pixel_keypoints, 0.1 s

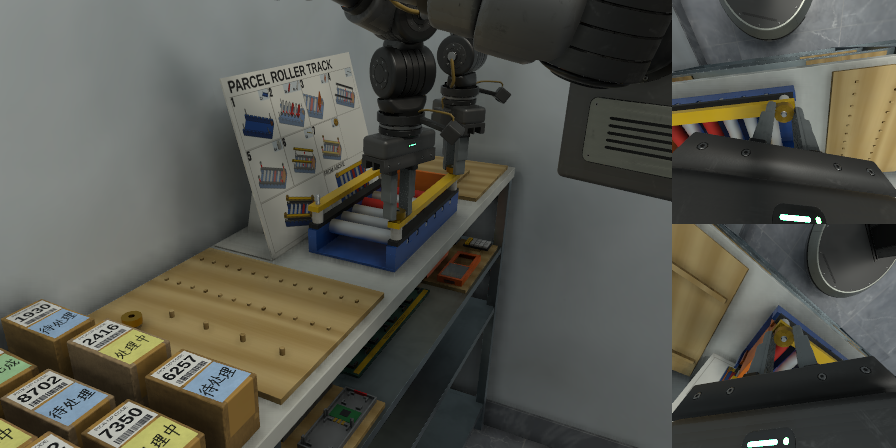R 227 -112 1121, 0 92 38, 38 35 -85, 26. L 96 -23 902, 1 92 38, -76 26 -60, 24. Camera 1247, 0 -92 -38

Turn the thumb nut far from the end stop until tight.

R621319500615408496616416504 L563364502550484493569469510
